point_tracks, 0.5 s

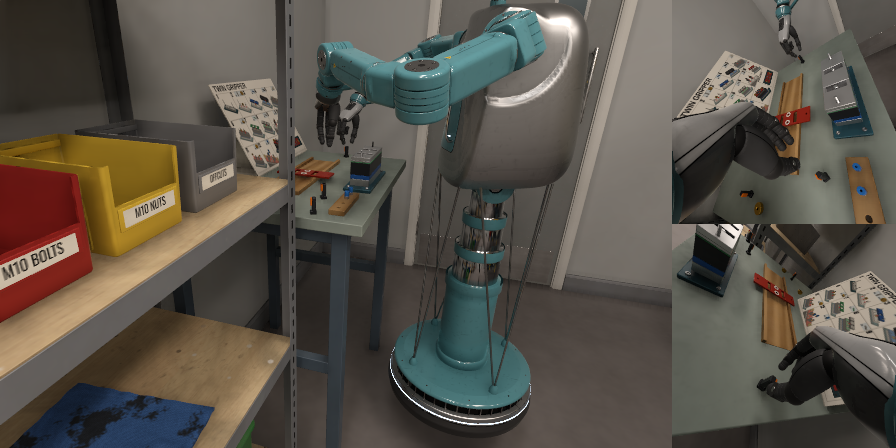R 44 -310 1560, -3 93 37, -74 23 -63, 14, tips 15 26 125, 15 67 125, 6 43 75. L -22 -216 1084, -3 93 36, 29 35 -89, 21, tips 15 -29 125, 23 -64 126, 6 -65 126. Base. Camera 1210, 3 -93 -37
0: (348.1, 106.0, 1.515)
1: (350.1, 138.9, 1.570)
2: (343.4, 139.9, 1.549)
3: (0.015, 0.026, 0.125)
4: (0.015, 0.067, 0.125)
5: (0.006, 0.043, 0.075)
10: (327.6, 90.2, 1.041)
11: (328.8, 140.3, 1.065)
12: (324.4, 137.6, 1.102)
13: (0.015, -0.029, 0.125)
14: (0.023, -0.064, 0.126)
15: (0.006, -0.065, 0.126)
base: (0.000, 0.000, 0.000)

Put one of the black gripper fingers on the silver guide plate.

0: (347.2, 111.1, 1.521)
1: (349.1, 143.6, 1.578)
2: (342.5, 144.7, 1.556)
4: (0.015, 0.068, 0.126)
10: (327.6, 90.2, 1.041)
11: (328.8, 140.4, 1.065)
12: (324.4, 137.6, 1.102)
